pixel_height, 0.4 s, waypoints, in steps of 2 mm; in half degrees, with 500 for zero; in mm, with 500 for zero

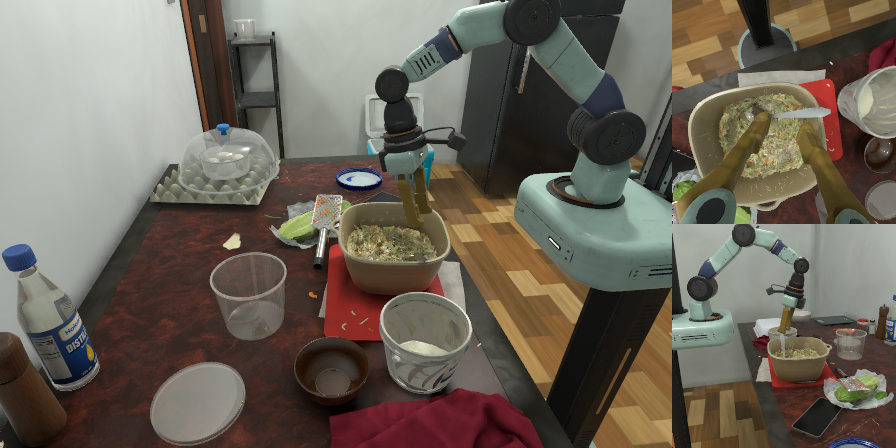R 142 362 642, 25 96 -12, -46 0 -89, 34. Camera 1281, -1 51 86, 100 1 0

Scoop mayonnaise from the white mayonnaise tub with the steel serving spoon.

R419218454498552498500
